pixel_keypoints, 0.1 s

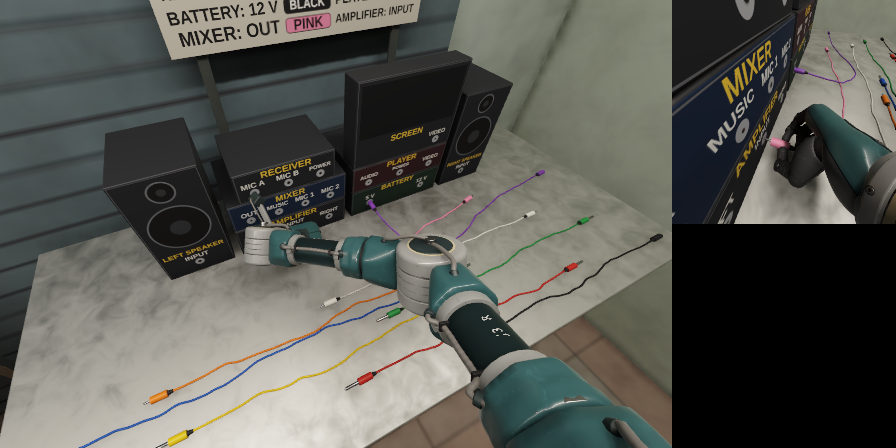R -95 38 809, -21 22 95, 91 -30 27, 2, tips 17 34 106, 18 57 108, 6 45 63, -10 43 55, -22 42 51. Base. Camera 650, 0 -67 -74

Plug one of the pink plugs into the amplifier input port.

R471510492463525494468522492t502508496i502491495m500500500r500500500l501499501 B500500500
